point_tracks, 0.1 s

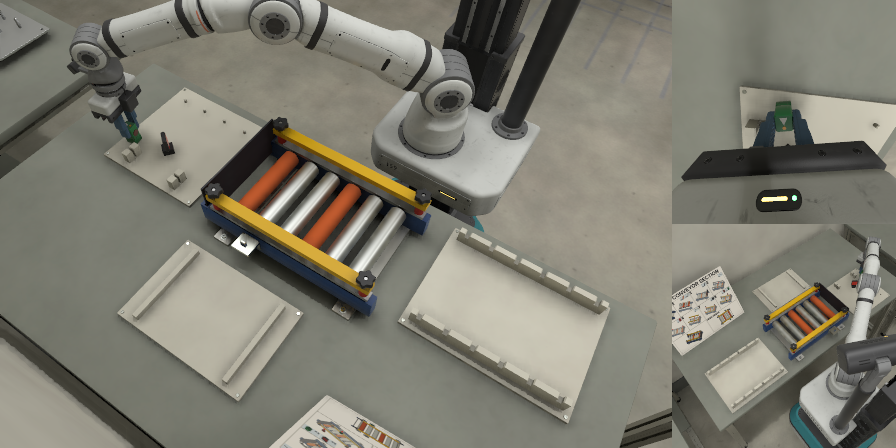R -485 -225 1152, -3 55 83, 36 -77 52, 23. Base. Camera 1722, 2 -54 -84
0: (110.2, 87.0, 1.052)
1: (123.0, 133.2, 1.141)
2: (133.7, 121.0, 1.163)
base: (0.000, 0.000, 0.000)

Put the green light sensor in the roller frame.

0: (109.3, 85.1, 1.047)
1: (123.6, 130.0, 1.139)
2: (131.6, 120.9, 1.156)
